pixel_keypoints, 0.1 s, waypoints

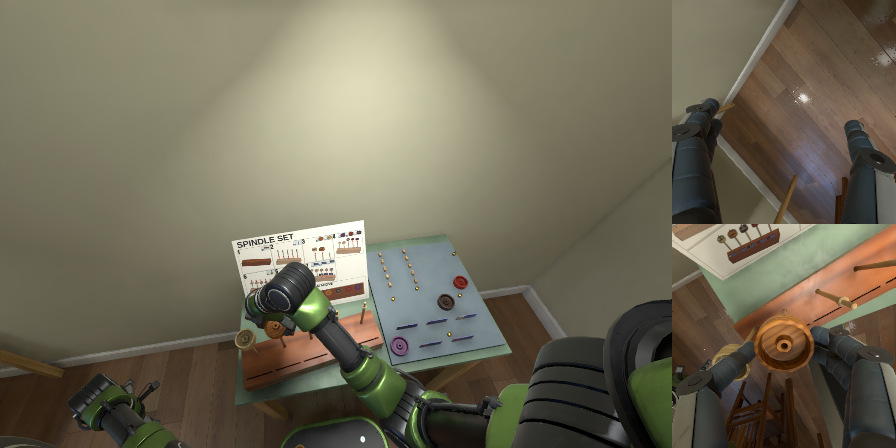R -156 260 685, 0 66 75, 99 11 -10, 53, tips 0 -36 145, 12 35 146, -12 34 146. L -595 549 815, -33 41 85, 67 74 -9, 126, tips 0 75 145, 12 -74 147, -12 -74 147. Base. Head -9 49. Camera 1716, 0 -66 -75

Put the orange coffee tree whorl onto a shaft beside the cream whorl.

R430620503428647502449653503t500511498i500490498m500491498 L293777499320795499291738499 B500500500
